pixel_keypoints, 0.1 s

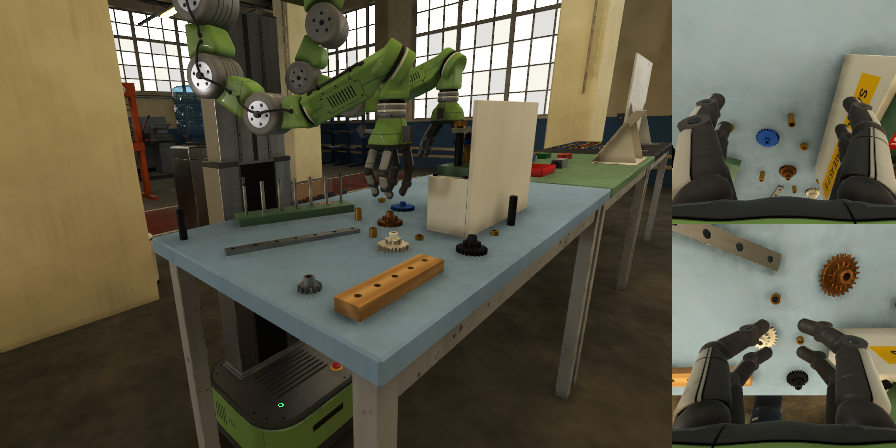R 116 -75 799, 1 96 28, 70 -21 69, 30, tips 19 -23 147, 18 23 146, -18 23 147, -18 -23 147. L 336 -216 1127, 3 96 27, 72 17 -67, 126, tips 18 74 147, 18 -74 147, -18 -74 147, -18 74 147. Base. Camera 1118, -3 -96 -27

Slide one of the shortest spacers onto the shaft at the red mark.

R570382492562470488577463494t500500500i500500500m500500500r500500500 L610333500
